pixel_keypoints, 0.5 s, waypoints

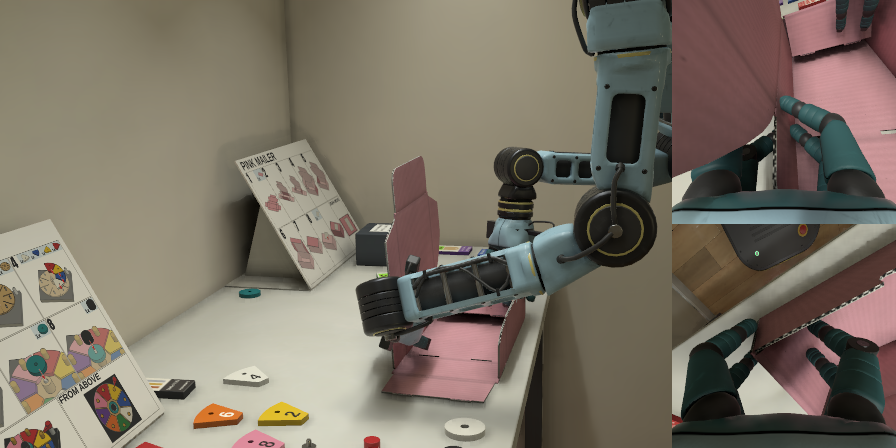R 300 121 1435, -4 99 13, -74 6 -67, 51, tips 19 -35 131, 19 32 131, -19 34 130, -19 -34 131. L 108 158 1297, 20 22 95, 92 29 -26, 0, tips 19 2 128, 19 -11 130, -19 0 129, -19 14 130. Base. Camera 1263, -4 -98 -20

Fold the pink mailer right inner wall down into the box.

R668504514669603509660609507t500508499i500490498m500491499r500510498 L557638501573655501561649501t499485492i501536474m501530475r501464475 B500500500
